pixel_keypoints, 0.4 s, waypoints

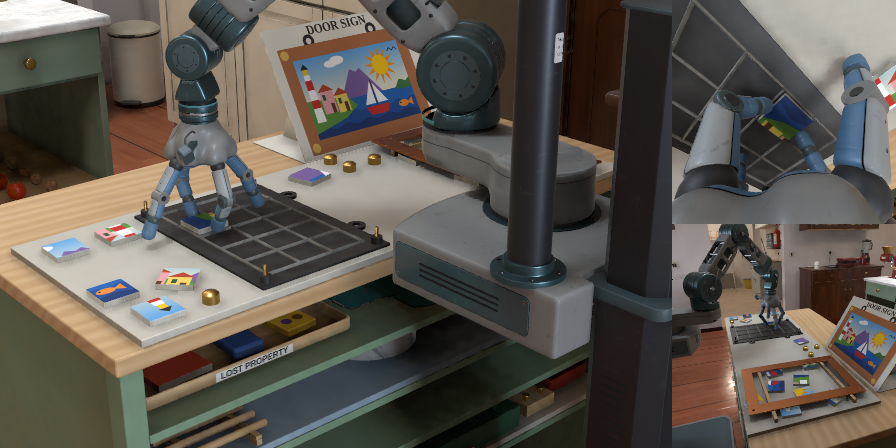R -207 -13 1751, 1 93 38, -63 -29 72, 51, tips 0 -33 157, 101 0 154, 0 37 157, -101 0 154. Base. Camera 1493, -2 -92 -38

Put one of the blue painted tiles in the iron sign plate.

R366383501379498504360484498t500503499i508500495m500495499r492500495 B500500500
